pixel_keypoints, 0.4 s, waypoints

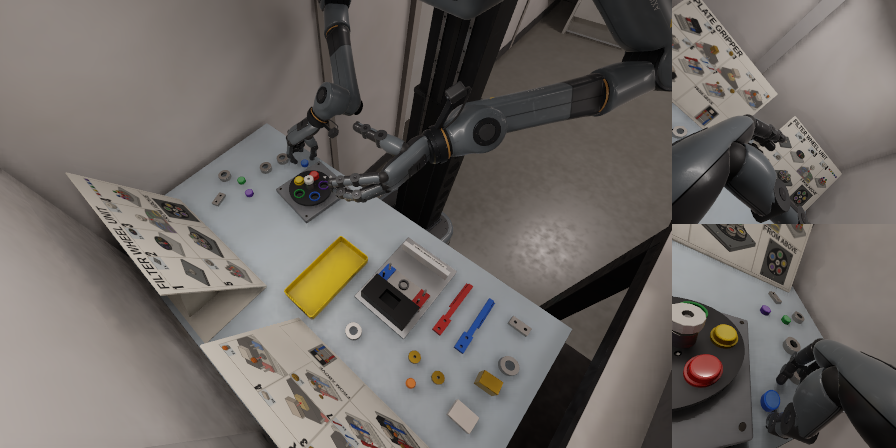R -105 -213 1004, 5 53 85, -100 10 0, 22, tips 17 20 124, 26 73 125, 6 44 75, -13 40 66. L 22 -119 555, -90 -26 34, 34 -92 19, 96, tips 17 13 122, 29 -106 123, 6 -107 125, -18 -107 121. Camera 1643, -6 -52 -85

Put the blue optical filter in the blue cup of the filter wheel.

R462361513474403512461405512t500500500i500499500m500500500r500500500 L578419500
